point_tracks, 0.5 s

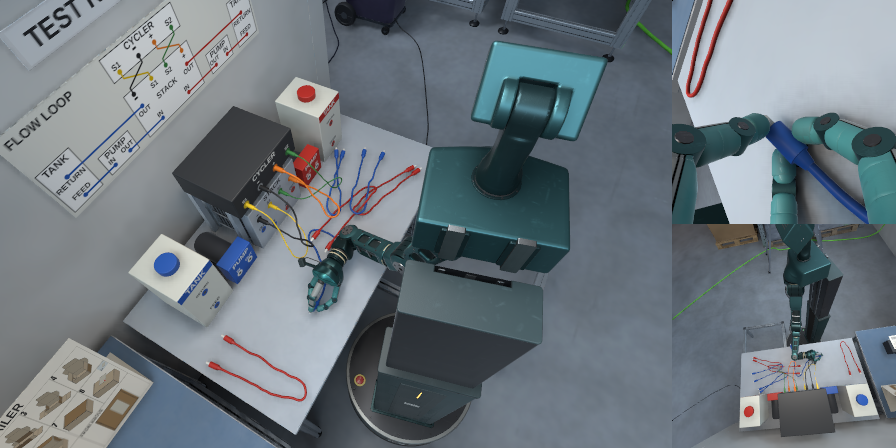R -66 255 1268, -39 90 19, 36 -4 93, 18, tips 0 -21 152, 14 8 151, -13 8 151. Base. Camera 2055, -6 -50 -86
0: (328.6, 270.8, 1.245)
1: (311.3, 306.2, 1.250)
2: (316.3, 303.4, 1.285)
3: (0.000, -0.021, 0.152)
4: (0.014, 0.008, 0.151)
5: (-0.013, 0.008, 0.151)
base: (0.000, 0.000, 0.000)

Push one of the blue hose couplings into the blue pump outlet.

0: (328.4, 271.4, 1.246)
1: (312.4, 306.4, 1.257)
2: (315.5, 304.6, 1.280)
3: (0.000, -0.016, 0.150)
4: (0.006, 0.007, 0.148)
5: (-0.005, 0.008, 0.148)
